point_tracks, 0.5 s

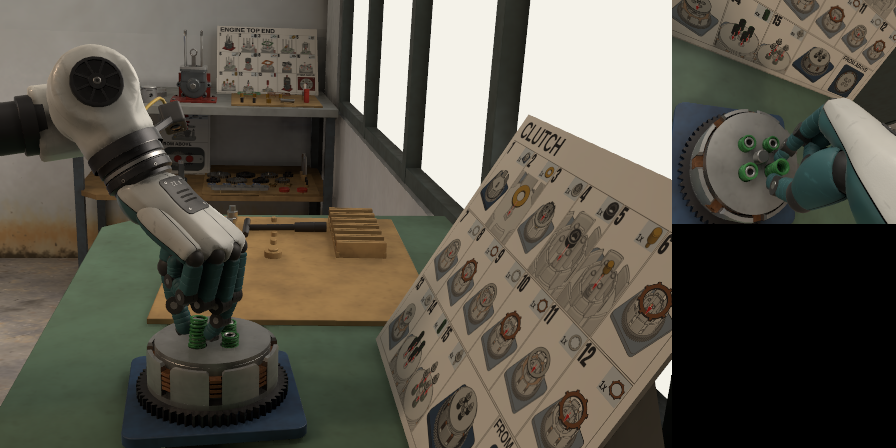R -124 90 711, -9 96 26, 94 17 -31, 4, tips 15 32 124, 16 58 126, 6 44 65, -10 42 57, -21 41 52. Base. Camera 1175, 4 -96 -28
0: (204.2, 193.9, 0.680)
1: (187.1, 319.7, 0.715)
2: (210.4, 325.2, 0.707)
3: (0.015, 0.032, 0.124)
4: (0.016, 0.058, 0.126)
5: (0.006, 0.044, 0.065)
6: (-0.010, 0.042, 0.057)
7: (-0.021, 0.041, 0.052)
base: (0.000, 0.000, 0.000)

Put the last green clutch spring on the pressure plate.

0: (204.7, 197.5, 0.680)
1: (189.6, 323.4, 0.715)
2: (209.0, 328.0, 0.709)
3: (0.016, 0.039, 0.122)
4: (0.018, 0.050, 0.123)
6: (-0.010, 0.042, 0.058)
